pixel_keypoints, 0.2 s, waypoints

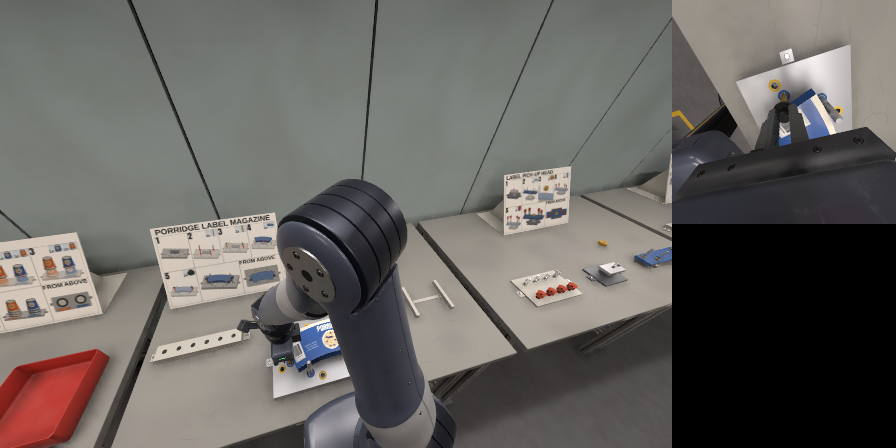R -134 350 613, 0 77 63, -24 -61 75, 16. Base. Head -14 39. Camera 1622, 0 -78 -63

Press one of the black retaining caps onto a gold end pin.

R444657498451694508450683489 B500500500
